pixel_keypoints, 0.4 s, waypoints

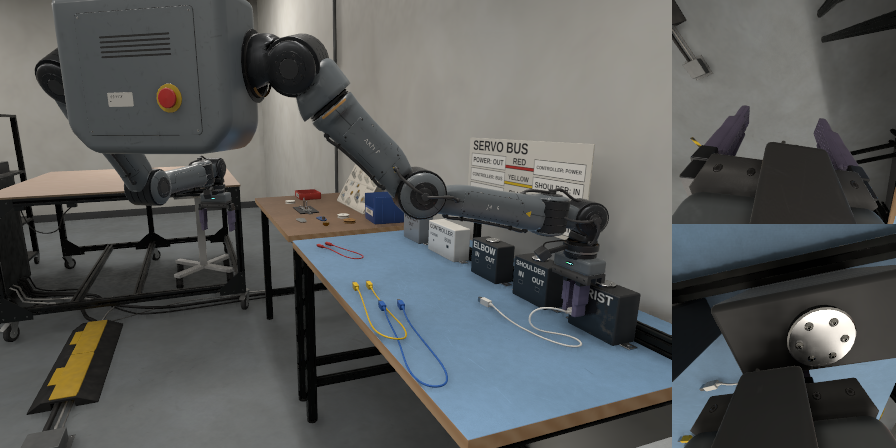R 526 187 985, 1 97 22, 31 21 -93, 15. L -418 10 1579, 1 97 23, 98 4 -21, 94. Base. Camera 1263, -1 -97 -23

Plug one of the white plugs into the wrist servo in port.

R741546500727618506744630495 L380453500 B500500500
